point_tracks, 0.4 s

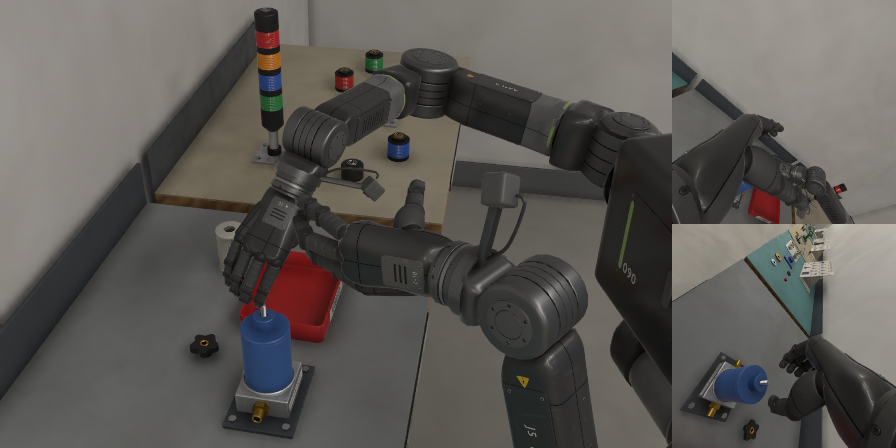R -101 86 1124, -27 73 62, -32 54 -78, 45, tips 16 17 124, 21 77 125, 4 77 125, -12 77 122, -27 80 109. L 26 -25 802, -17 -51 85, 98 -17 9, 96, tips 15 12 123, 21 -106 124, 4 -106 125, -13 -107 122, -28 -104 102. Camera 1775, -1 -82 -57
0: (283.2, 221.8, 1.049)
1: (272.6, 270.3, 1.149)
2: (254.5, 297.9, 1.098)
3: (0.016, 0.017, 0.124)
4: (0.021, 0.077, 0.125)
5: (0.004, 0.077, 0.125)
6: (-0.012, 0.077, 0.122)
7: (-0.027, 0.080, 0.109)
10: (386.9, 263.1, 0.701)
11: (415.8, 188.3, 0.807)
12: (303.9, 207.9, 0.797)
13: (0.015, 0.012, 0.123)
14: (0.021, -0.106, 0.124)
15: (0.004, -0.106, 0.125)
16: (-0.013, -0.107, 0.122)
17: (-0.028, -0.104, 0.102)

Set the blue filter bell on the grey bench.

0: (284.8, 243.8, 1.068)
1: (273.8, 290.3, 1.167)
2: (256.9, 316.9, 1.119)
3: (0.015, 0.019, 0.124)
4: (0.021, 0.074, 0.125)
5: (0.004, 0.074, 0.125)
6: (-0.012, 0.074, 0.122)
7: (-0.027, 0.077, 0.109)
10: (387.0, 263.2, 0.700)
11: (415.9, 188.4, 0.807)
12: (304.0, 208.1, 0.797)
